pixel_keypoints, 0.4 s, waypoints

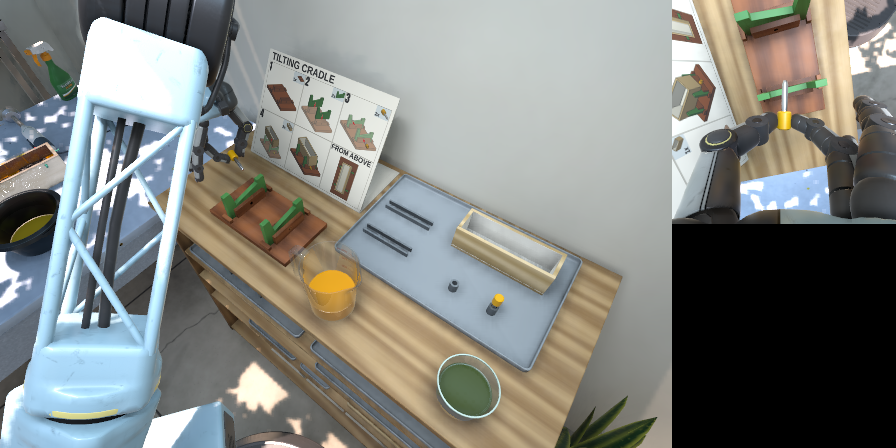R -255 -175 914, 19 74 65, -82 48 -31, 12, tips 0 -19 175, 30 96 176, 0 17 177, -30 95 176. Base. Camera 756, -4 -63 -78

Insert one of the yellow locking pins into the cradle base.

R355327546384392531377398532t500518492i500500500m500473487r500500500 B500500500
